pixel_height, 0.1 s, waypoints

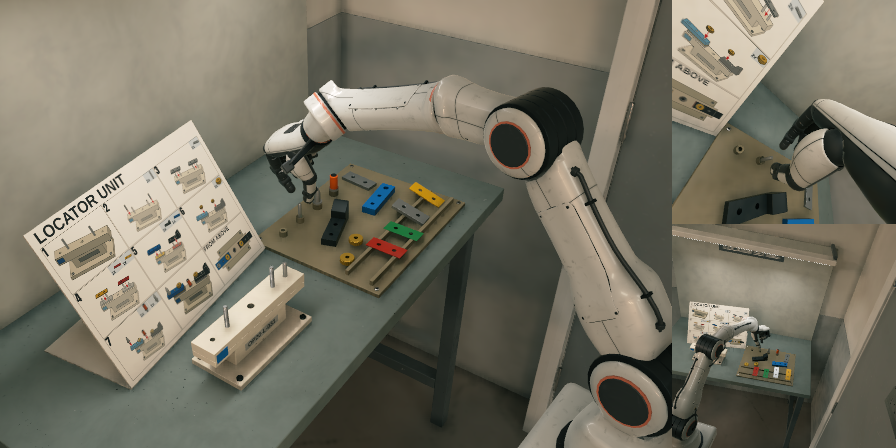R -77 799 1236, 15 97 21, -72 -4 69, 15, tips 21 40 177, 22 92 178, 9 62 105, -14 57 94, -30 55 84. Camera 882, 0 58 81, 100 0 0

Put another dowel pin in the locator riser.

R298190078501500501501t500500500i500500500m500500499r500500500l500500500
